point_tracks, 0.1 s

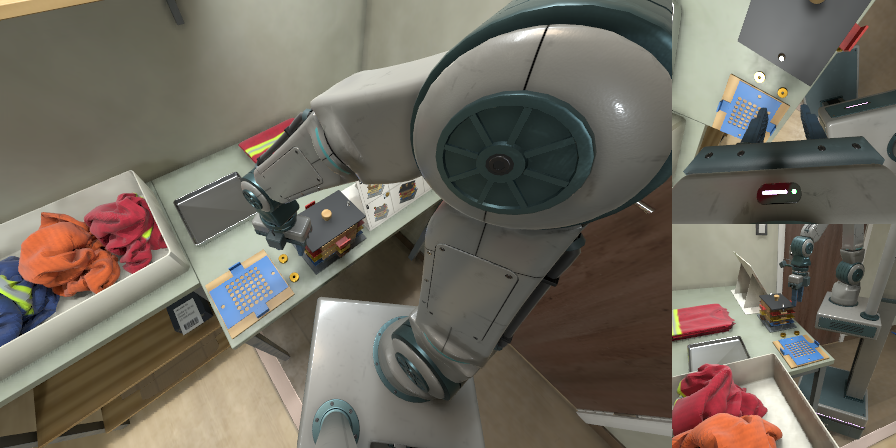R -110 56 599, 0 54 84, 96 24 -15, 47. Base. Head 6 57. Camera 703, 0 -54 -84
0: (279.9, 218.8, 0.497)
1: (276.3, 242.8, 0.604)
2: (302.1, 249.9, 0.594)
base: (0.000, 0.000, 0.000)
head: (0.099, 1.000)

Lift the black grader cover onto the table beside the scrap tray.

0: (286.0, 209.7, 0.499)
1: (281.2, 237.4, 0.602)
2: (307.1, 240.0, 0.598)
head: (0.098, 1.000)
